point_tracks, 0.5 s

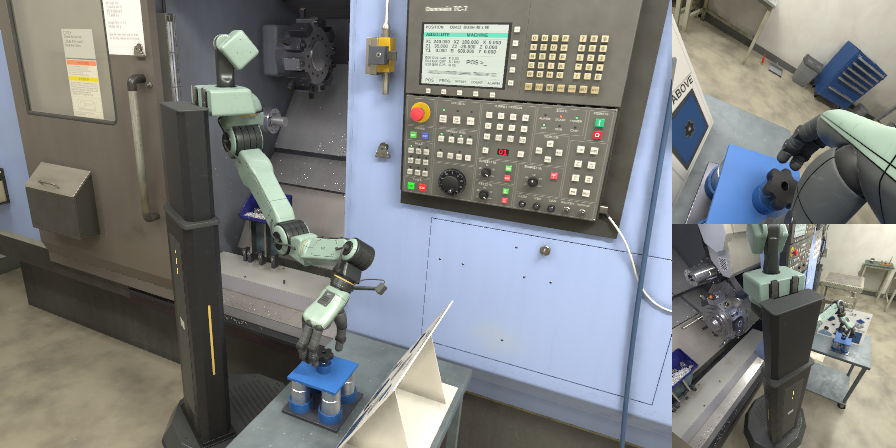R -27 325 1290, -2 94 34, -74 21 -64, 72, tips 19 11 149, 31 101 150, 8 103 150, -13 48 77. Base. Camera 1688, 2 -94 -34
0: (325.3, 309.3, 1.249)
1: (337.8, 344.4, 1.319)
2: (310.7, 357.9, 1.260)
3: (0.019, 0.011, 0.149)
4: (0.031, 0.101, 0.150)
5: (0.008, 0.103, 0.150)
6: (-0.013, 0.048, 0.077)
base: (0.000, 0.000, 0.000)

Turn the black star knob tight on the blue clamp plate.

0: (324.7, 310.2, 1.246)
1: (338.3, 344.8, 1.319)
2: (308.9, 359.5, 1.255)
3: (0.019, 0.007, 0.149)
4: (0.031, 0.105, 0.150)
5: (0.008, 0.106, 0.150)
6: (-0.013, 0.048, 0.080)
